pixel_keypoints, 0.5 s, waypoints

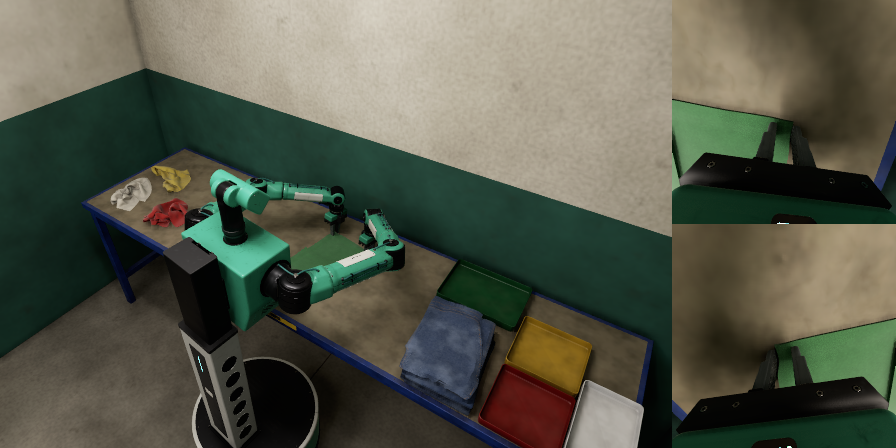R 151 137 2145, -6 81 58, -70 38 -60, 22. L -5 37 2266, -5 81 59, 70 -39 60, 22. Base. Camera 1470, 0 -78 -63

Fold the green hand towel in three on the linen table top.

R533514499533542498528546502 L499481500499509498496512502 B500500500
